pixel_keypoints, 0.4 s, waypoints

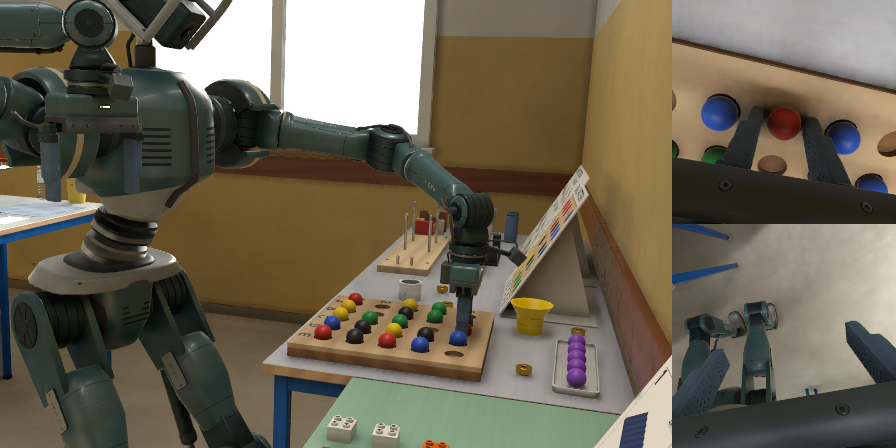R -318 -47 958, -4 98 17, -59 12 -80, 110. L 227 182 1295, -4 98 17, -28 16 -95, 38. Base. Camera 431, 4 -98 -17

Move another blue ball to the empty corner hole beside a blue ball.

L630528477623636475627622480
